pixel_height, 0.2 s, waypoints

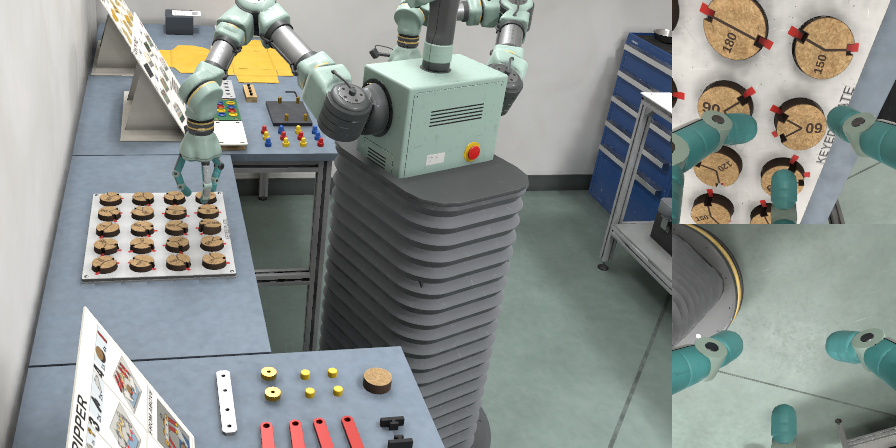R 245 753 2195, 0 100 0, 67 0 74, 59, tips 0 -38 147, 33 19 147, -33 19 146. L -245 832 1664, -1 100 1, 58 0 82, 47, tips 0 39 147, 24 -14 147, -24 -14 147. Base. Camera 932, 4 47 88, 100 -8 0

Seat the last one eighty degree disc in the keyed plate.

R400096179499498500499t500500500i499499500m501500500 L205206071500498499490t500495500i495503500m505503500 B500500499
